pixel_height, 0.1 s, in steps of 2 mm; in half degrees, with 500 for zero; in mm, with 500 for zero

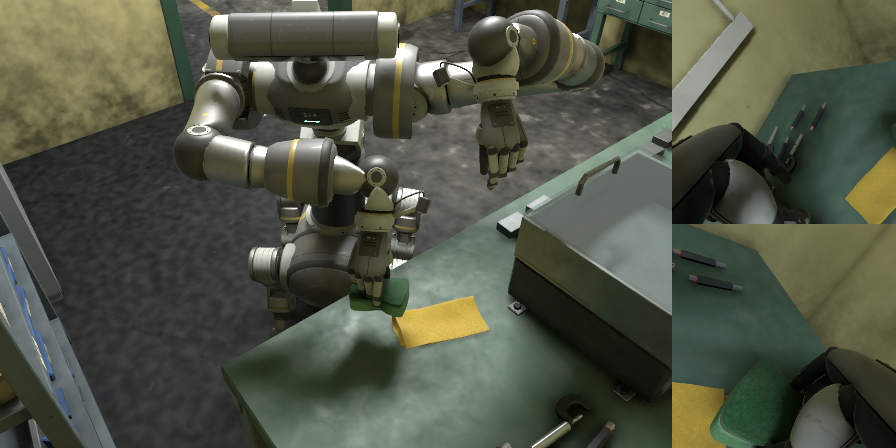R 46 753 673, 13 99 -4, -31 0 -95, 25, tips 12 13 104, 12 64 105, 6 37 57, -8 34 51, -18 34 46. L 214 555 737, 0 100 0, -9 0 100, 14, tips 12 -21 104, 13 -58 105, 5 -37 63, -8 -34 56, -18 -33 50. Camera 1697, -3 66 75, 100 4 0

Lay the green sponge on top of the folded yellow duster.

R400294471500482499487t501504500i501496500m500500499r500500499l501501499 L487174571500500500499t500500500i499500500m500500500r500500499l500500500
